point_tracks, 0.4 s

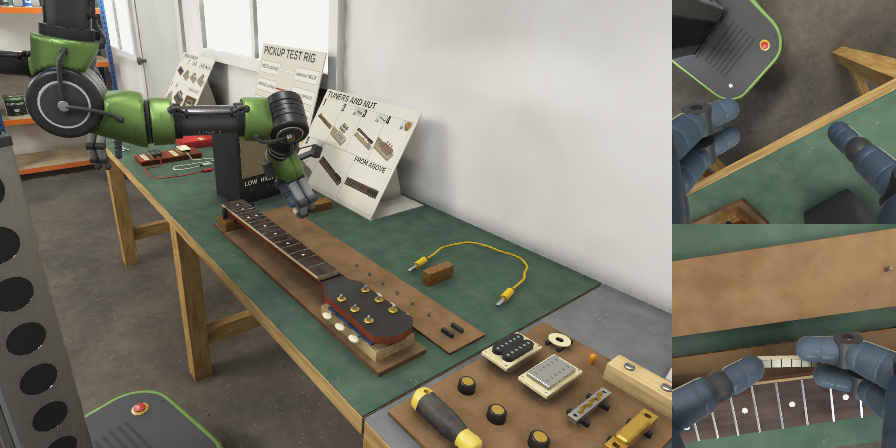R -79 -28 1028, 22 83 51, 54 34 -77, 26, tips 0 -22 128, 12 16 129, -12 27 131. L -559 -164 1183, -1 91 42, 4 -42 91, 65, tips 0 42 145, 12 -41 147, -12 -41 147. Base. Camera 505, 2 -91 -42
0: (283.2, 159.9, 0.967)
1: (293.3, 206.7, 1.046)
2: (303.5, 213.4, 1.011)
3: (0.000, -0.022, 0.128)
4: (0.012, 0.016, 0.129)
5: (-0.012, 0.027, 0.131)
10: (100.3, 108.0, 1.133)
11: (117.3, 152.0, 1.221)
12: (101.3, 162.0, 1.144)
13: (0.000, 0.042, 0.145)
14: (0.012, -0.041, 0.147)
15: (-0.012, -0.041, 0.147)
base: (0.000, 0.000, 0.000)

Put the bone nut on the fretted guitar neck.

0: (295.0, 170.9, 0.907)
1: (313.5, 225.5, 0.959)
2: (309.7, 231.5, 0.931)
3: (0.000, -0.016, 0.126)
4: (0.012, 0.016, 0.128)
5: (-0.012, 0.018, 0.128)
10: (100.3, 108.0, 1.133)
11: (117.4, 151.9, 1.222)
12: (101.2, 162.1, 1.144)
